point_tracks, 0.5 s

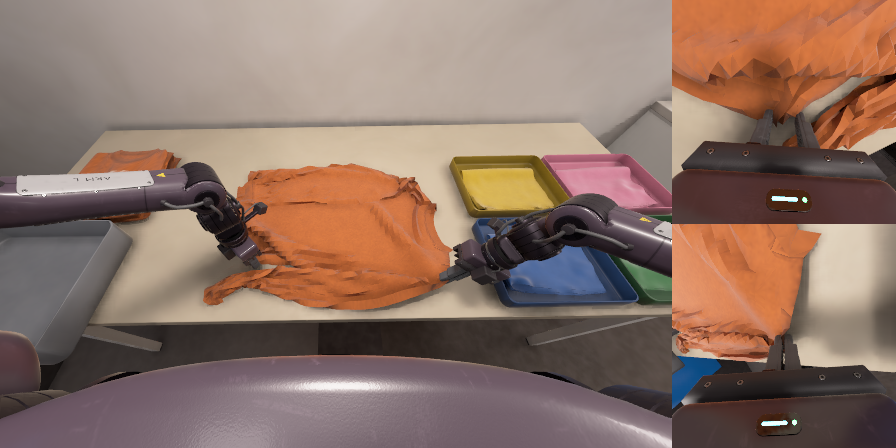R 274 132 597, -46 51 73, 86 46 22, 2. L -235 97 666, 2 56 83, 71 58 -41, 32. Base. Head 0 55. Camera 614, -1 -57 -82
0: (490.3, 256.6, 0.510)
1: (442.0, 274.3, 0.595)
2: (448.7, 278.0, 0.600)
10: (234.3, 235.7, 0.567)
11: (255.5, 264.2, 0.655)
12: (245.0, 252.3, 0.676)
base: (0.000, 0.000, 0.000)
head: (0.000, 0.961)

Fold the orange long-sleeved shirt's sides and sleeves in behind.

0: (490.2, 256.8, 0.510)
1: (442.3, 274.8, 0.595)
2: (448.5, 278.1, 0.600)
10: (235.2, 237.6, 0.574)
11: (256.1, 265.6, 0.662)
12: (245.6, 253.8, 0.683)
